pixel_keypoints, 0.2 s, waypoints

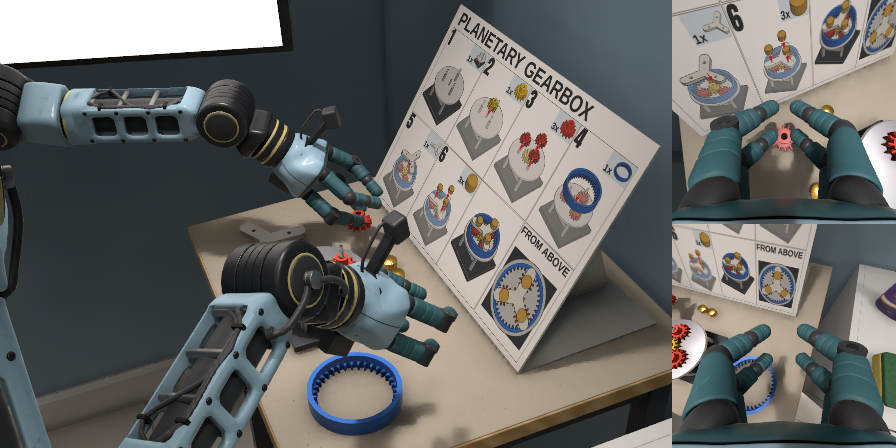R 87 96 898, 62 22 75, 63 43 -65, 26, tips 19 -21 131, 19 21 131, -19 21 131, -19 -21 131. L 38 -28 1195, 80 51 30, -8 60 -80, 10, tips 19 13 131, 19 -13 131, -19 -14 131, -19 15 131. Base. Camera 763, -7 -80 -59

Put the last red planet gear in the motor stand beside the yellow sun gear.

R513612500570624499598655502t500500500i500500500m500500500r500500500 L450383497522468494525445497t500500500i500500500m500502500r500496499 B500500500
